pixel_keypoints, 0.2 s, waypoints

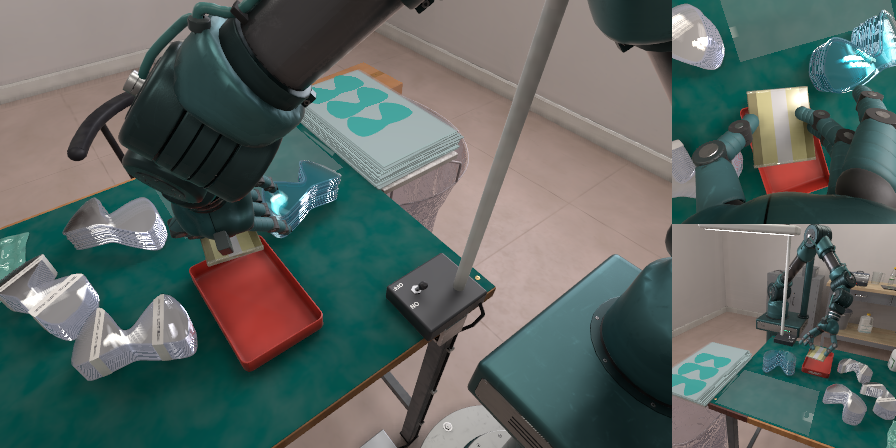R -159 -1 611, -9 26 96, 94 -30 17, 49, tips 0 -39 144, 35 79 144, 12 20 144, -12 36 147, -35 79 144. Camera 559, -1 -70 -72

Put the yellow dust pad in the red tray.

R389503491385546493421528490t500511499i500500500m500500500r500486497l500500500
